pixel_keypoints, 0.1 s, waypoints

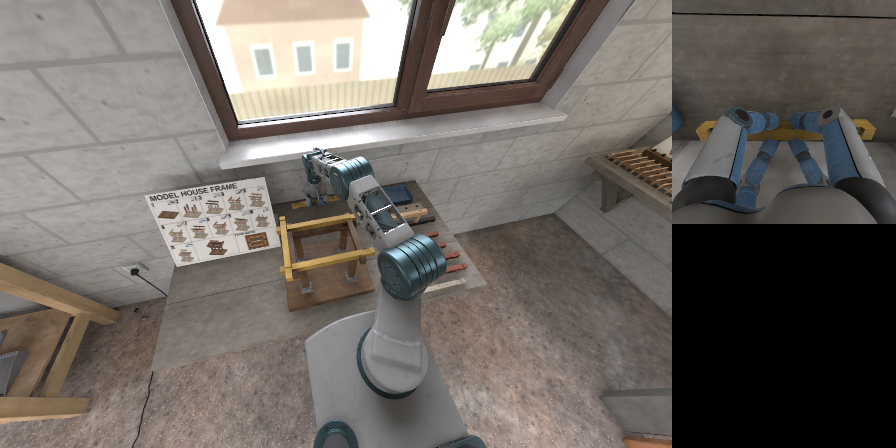R -96 -113 1066, -5 46 89, -86 -47 20, 26, tips 0 -22 157, 23 0 157, 0 22 157, -23 0 157. Base. Head -14 52. Camera 828, 0 -62 -78

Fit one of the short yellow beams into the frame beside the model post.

R479438470483465474477460471t500508497i490499495m499490496r512499495 B500500500 E500500
